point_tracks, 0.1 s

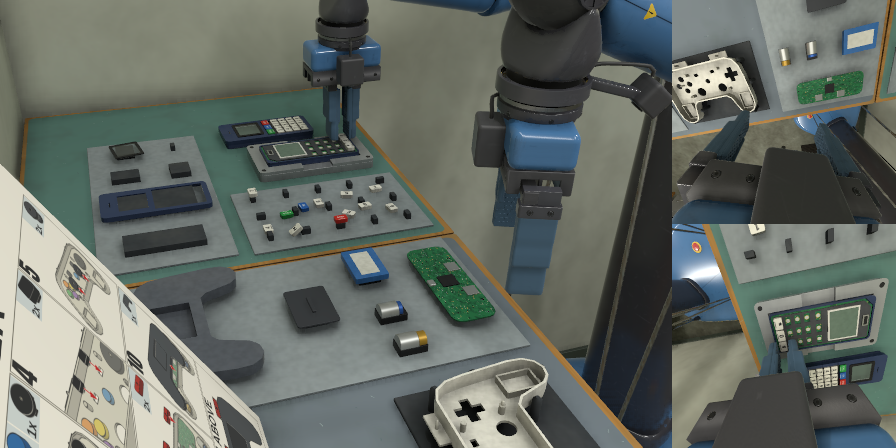R 7 -134 1036, -1 86 52, -95 15 -27, 14. L 155 17 631, -1 86 52, 8 -51 85, 94. Camera 448, 1 -86 -51
0: (340.8, 43.0, 0.974)
1: (351.3, 125.7, 1.040)
2: (328.0, 128.5, 1.031)
10: (537.0, 111.7, 0.569)
11: (508.1, 209.7, 0.680)
12: (525.2, 281.9, 0.583)

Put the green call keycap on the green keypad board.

0: (338.5, 36.7, 0.962)
1: (349.2, 120.8, 1.029)
2: (325.6, 123.5, 1.020)
10: (536.8, 111.8, 0.569)
11: (507.9, 209.8, 0.680)
12: (525.0, 282.0, 0.583)
